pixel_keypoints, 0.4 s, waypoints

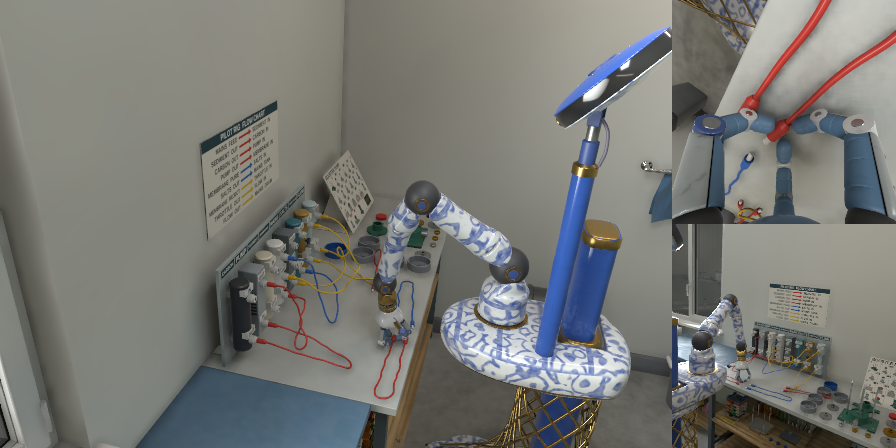R 189 388 1897, 15 82 55, -98 5 19, 23, tips 0 -20 132, 17 9 131, -17 10 132. Base. Camera 1158, 2 -90 -43

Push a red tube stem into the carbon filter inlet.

R552635502560674502551674501t500501500i500500501m503499500 B500500500
